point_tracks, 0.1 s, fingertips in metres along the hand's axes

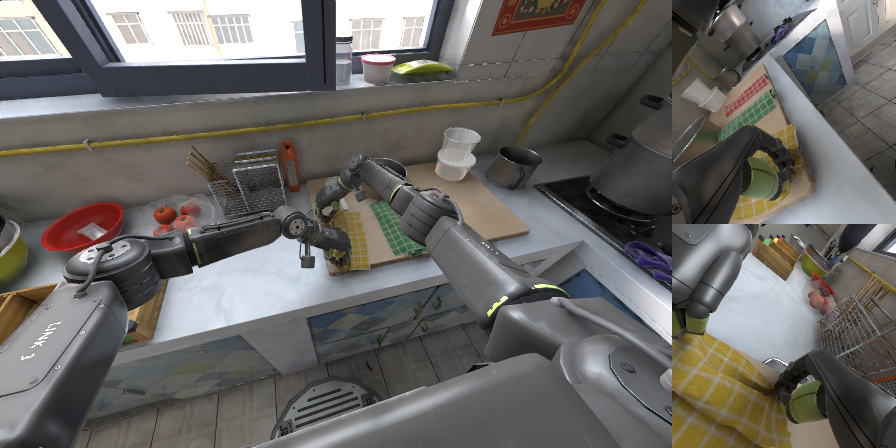R -27 -20 783, 0 67 75, -99 8 -7, 0, tips 18 47 121, 23 59 125, 6 55 123, -10 43 56, -22 42 51. L 6 111 665, 3 66 75, -96 23 -16, 0, tips 18 -42 123, 25 -56 125, 9 -55 125, -10 -43 56, -22 -42 51. Base. Head -15 48. Camera 610, 0 -67 -74
0: (326.5, 190.9, 0.694)
1: (330.3, 217.2, 0.784)
2: (324.6, 217.6, 0.783)
3 thumb: (0.018, 0.047, 0.121)
4 index: (0.023, 0.059, 0.125)
5 middle: (0.006, 0.055, 0.123)
6 ring: (-0.010, 0.043, 0.056)
7 little: (-0.022, 0.042, 0.051)
10: (335.7, 235.3, 0.575)
11: (333.7, 261.2, 0.663)
12: (340.2, 259.4, 0.666)
13 thumb: (0.018, -0.042, 0.123)
14 index: (0.025, -0.056, 0.125)
15 middle: (0.009, -0.055, 0.125)
16 ring: (-0.010, -0.043, 0.056)
17 little: (-0.022, -0.042, 0.051)
base: (0.000, 0.000, 0.000)
head: (-0.262, 0.837)

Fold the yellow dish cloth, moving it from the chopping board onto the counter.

0: (326.2, 190.0, 0.692)
1: (330.0, 216.5, 0.782)
2: (324.3, 216.9, 0.781)
3 thumb: (0.019, 0.070, 0.108)
4 index: (0.020, 0.042, 0.118)
5 middle: (0.006, 0.044, 0.118)
7 little: (-0.021, 0.041, 0.051)
10: (336.0, 234.5, 0.573)
11: (333.8, 260.5, 0.662)
12: (340.3, 258.8, 0.665)
13 thumb: (0.020, -0.071, 0.107)
14 index: (0.021, -0.041, 0.118)
15 middle: (0.005, -0.040, 0.117)
17 little: (-0.021, -0.041, 0.051)
head: (-0.264, 0.837)
